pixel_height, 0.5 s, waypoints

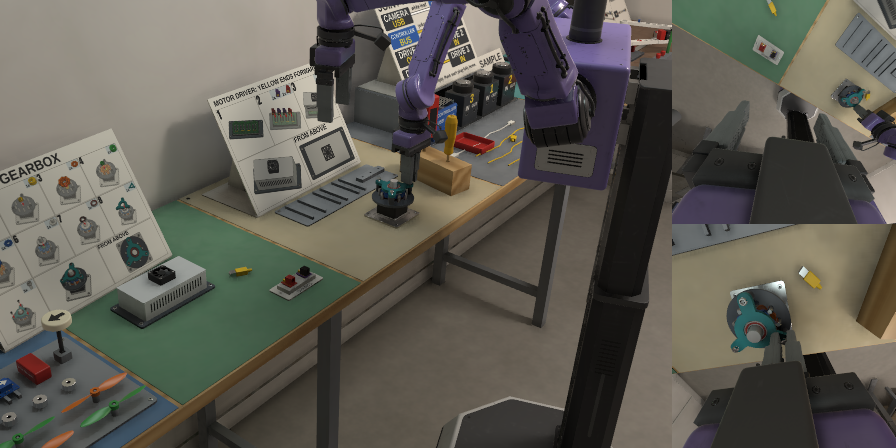R 191 799 1707, 0 100 0, 63 0 78, 10. L 7 521 1424, 0 100 0, 32 0 95, 94. Base. Camera 895, 1 48 88, 100 -2 0

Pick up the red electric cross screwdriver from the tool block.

R408170113500500500510 L333105374
